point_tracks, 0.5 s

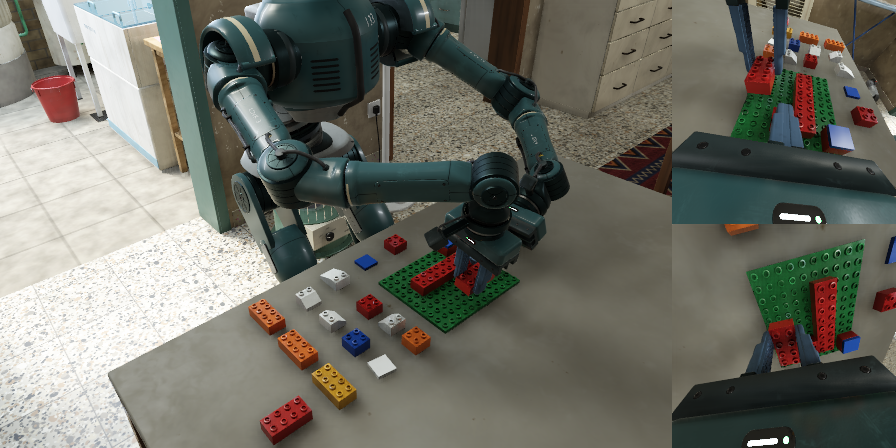R 219 89 866, 2 71 71, -62 -55 56, 30. L 251 61 939, -70 68 -23, -62 -41 67, 0. Base. Camera 626, -4 -83 -56
0: (482.3, 225.5, 0.781)
1: (481.2, 286.8, 0.852)
2: (457.6, 268.1, 0.880)
10: (518.8, 211.6, 0.966)
11: (472.5, 254.8, 0.945)
12: (481.6, 259.9, 0.932)
base: (0.000, 0.000, 0.000)

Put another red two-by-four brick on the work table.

0: (420.5, 243.5, 0.742)
1: (419.6, 302.6, 0.817)
2: (409.9, 294.5, 0.829)
10: (517.8, 215.9, 0.973)
11: (471.9, 259.8, 0.954)
12: (480.8, 264.9, 0.940)
